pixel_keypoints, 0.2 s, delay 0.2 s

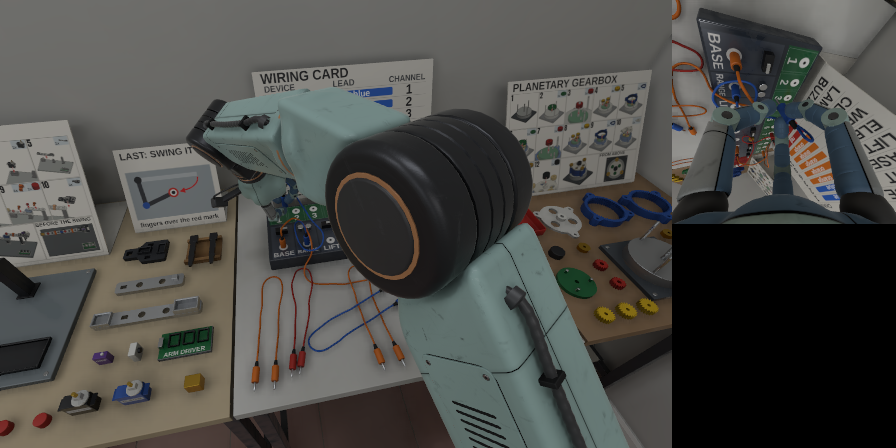R -115 -49 697, 19 30 93, 2 -95 30, 11, tips 0 -19 147, 10 4 144, -11 3 144. Base. Camera 598, 0 -70 -72

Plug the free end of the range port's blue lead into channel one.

R419441593437473589439449583t500500499i479498487m522500488
